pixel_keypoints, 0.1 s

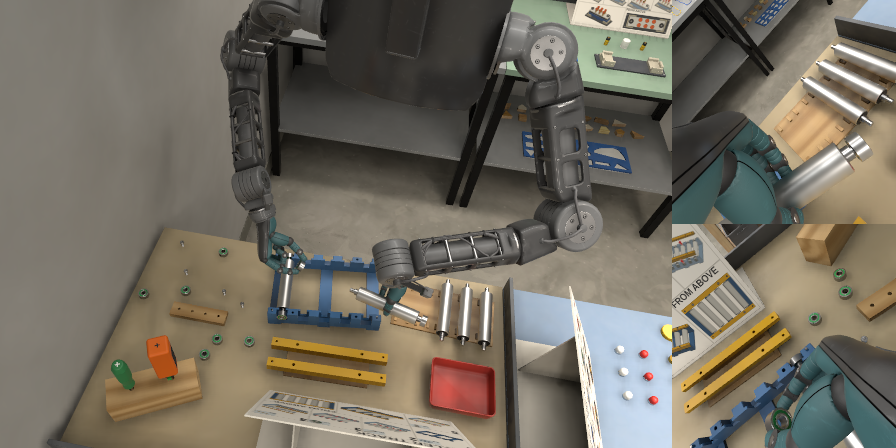R -93 97 1289, 81 51 29, -55 84 3, 11, tips 15 28 124, 16 63 125, 6 45 63, -10 43 55. L 123 183 1206, -21 79 57, -40 47 -79, 26, tips 15 -27 124, 21 -68 125, 4 -68 125, -13 -68 122. Base. Camera 1211, 6 -63 -78

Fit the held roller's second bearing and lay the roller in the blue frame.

R429534502476562479472573481t501510498i501490497m500500500r500500500 L568560500551625505555613495t500480494i499512497m501507498r500502500 B500500500
